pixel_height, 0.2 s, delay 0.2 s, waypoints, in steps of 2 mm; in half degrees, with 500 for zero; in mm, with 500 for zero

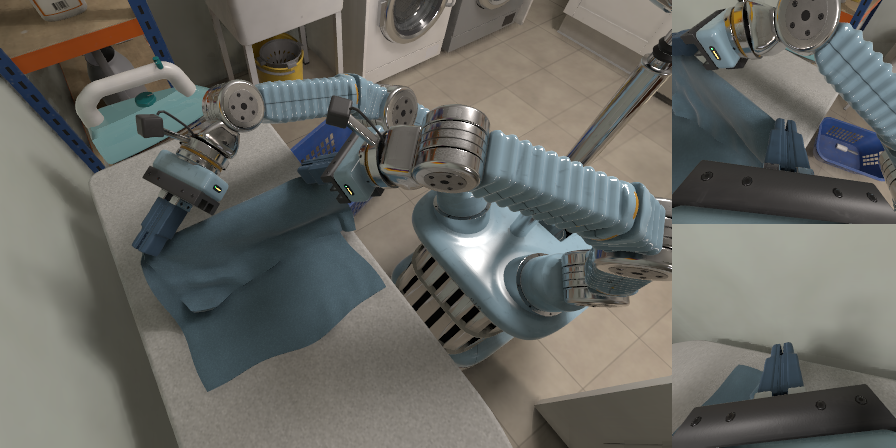R -259 419 222, -47 31 -83, -86 4 50, 2. L -45 414 339, -72 59 37, 47 2 88, 2. Camera 1424, -2 86 51, 100 2 0

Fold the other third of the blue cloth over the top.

R149244500500500500501 L309171502500500500498
